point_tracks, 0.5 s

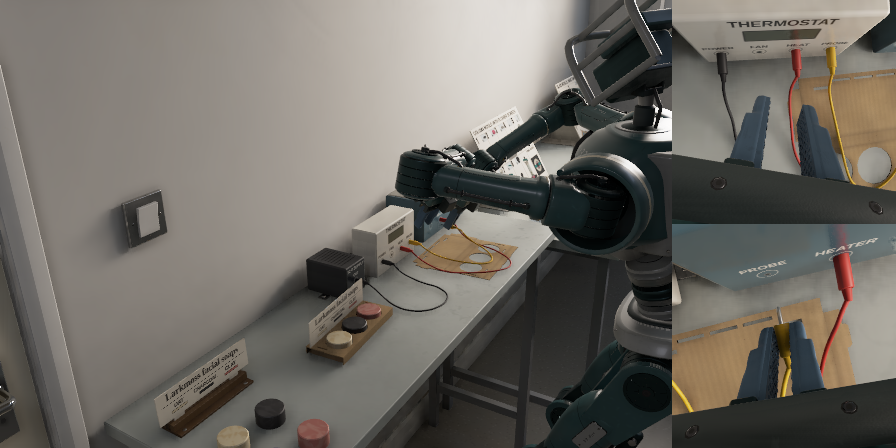R 322 -2 1835, -32 75 57, 57 -33 75, 11. L 220 -8 1623, -29 66 70, 78 -27 57, 24. Base. Camera 1604, -4 -93 -37
0: (467.3, 189.2, 1.766)
1: (446.4, 224.3, 1.823)
2: (451.1, 220.6, 1.847)
10: (441.9, 186.5, 1.539)
11: (428.8, 217.6, 1.635)
12: (416.5, 222.2, 1.610)
base: (0.000, 0.000, 0.000)

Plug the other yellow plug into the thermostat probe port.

0: (465.2, 190.6, 1.766)
1: (445.2, 224.9, 1.827)
2: (448.3, 222.5, 1.842)
10: (440.5, 186.9, 1.523)
11: (428.0, 218.1, 1.620)
12: (415.2, 222.7, 1.595)
